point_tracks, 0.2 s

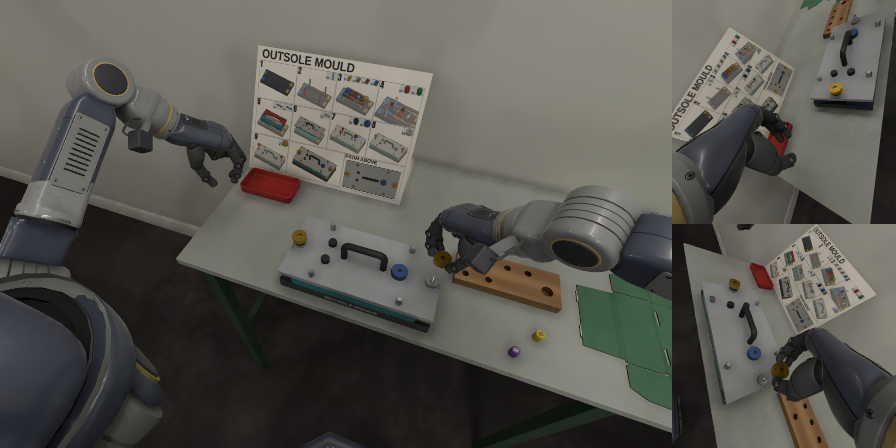R 180 55 555, -8 62 78, -42 -73 54, 22, tips 15 28 124, 24 65 125, 6 65 125, -10 43 56, -22 42 51. L -222 -91 650, 0 64 77, -91 33 -27, 24, tips 15 -27 125, 23 -66 125, 7 -66 125, -10 -40 66, -21 -39 59. Base. Camera 605, 0 -64 -77
0: (471.3, 209.0, 0.462)
1: (450.4, 266.2, 0.544)
2: (435.4, 246.5, 0.567)
3: (0.015, 0.028, 0.124)
4: (0.024, 0.065, 0.125)
5: (0.006, 0.065, 0.125)
6: (-0.010, 0.043, 0.056)
7: (-0.022, 0.042, 0.051)
10: (202.8, 123.3, 0.557)
11: (210.6, 180.0, 0.644)
12: (232.9, 173.5, 0.656)
13: (0.015, -0.027, 0.125)
14: (0.023, -0.066, 0.125)
15: (0.007, -0.066, 0.125)
16: (-0.010, -0.040, 0.066)
17: (-0.021, -0.039, 0.059)
base: (0.000, 0.000, 0.000)

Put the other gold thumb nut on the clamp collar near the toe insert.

0: (467.5, 218.5, 0.478)
1: (445.2, 269.1, 0.564)
2: (435.7, 256.5, 0.579)
3: (0.016, 0.037, 0.122)
4: (0.023, 0.061, 0.124)
5: (0.006, 0.061, 0.123)
6: (-0.011, 0.043, 0.056)
7: (-0.021, 0.041, 0.052)
10: (202.7, 123.3, 0.558)
11: (210.5, 179.9, 0.644)
12: (232.8, 173.5, 0.656)
17: (-0.022, -0.039, 0.059)
